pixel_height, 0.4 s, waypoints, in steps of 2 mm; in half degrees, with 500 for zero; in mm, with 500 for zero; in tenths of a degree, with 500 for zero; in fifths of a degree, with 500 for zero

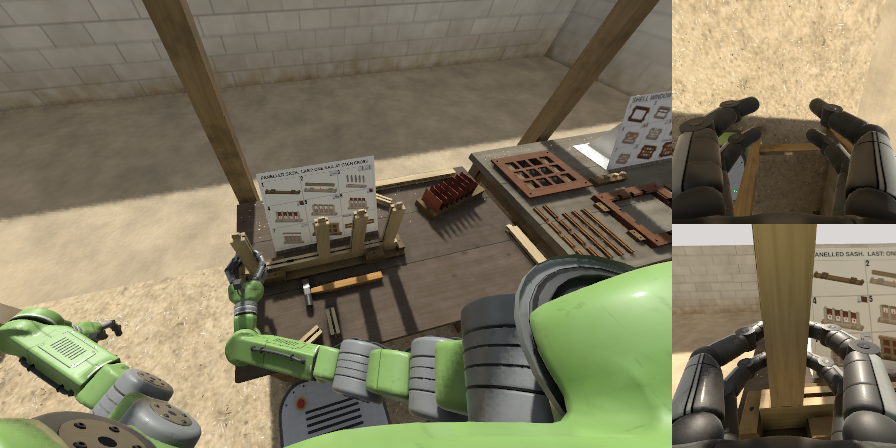R -275 657 366, -19 -1 98, 98 -1 19, 32, tips 19 -22 146, 18 26 146, -18 25 146, -18 -23 146. L -675 783 136, -13 99 6, -25 -9 97, 50, tips 18 33 147, 18 -33 146, -18 -33 146, -18 33 147. Base. Head -14 53. Camera 1539, 0 80 61, 100 0 0

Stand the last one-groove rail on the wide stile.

R247257441500500500505t500497500i500503501m500503501r500497501 Lt500500500i500500500m500500500r500500500 B500500500
